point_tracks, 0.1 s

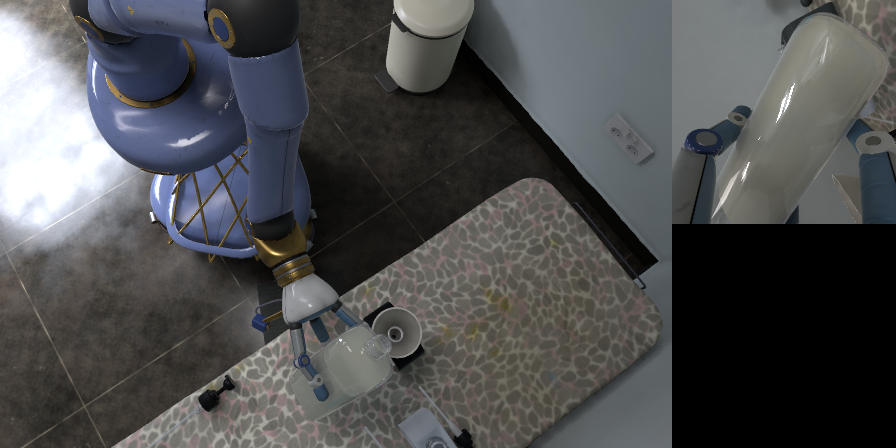R 7 218 772, 43 90 -10, 71 -27 65, 83, tips 0 -43 155, 42 32 153, -41 32 152. Camera 1729, -1 -28 -96
0: (305.3, 296.6, 0.784)
1: (314.0, 387.2, 0.738)
2: (363.5, 355.8, 0.805)
3: (0.000, -0.043, 0.155)
4: (0.042, 0.032, 0.153)
5: (-0.041, 0.032, 0.152)

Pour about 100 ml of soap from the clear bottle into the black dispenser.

0: (304.2, 294.3, 0.787)
1: (317.1, 381.6, 0.738)
2: (354.9, 358.3, 0.804)
3: (0.000, -0.010, 0.148)
4: (0.027, 0.010, 0.152)
5: (-0.028, 0.012, 0.151)
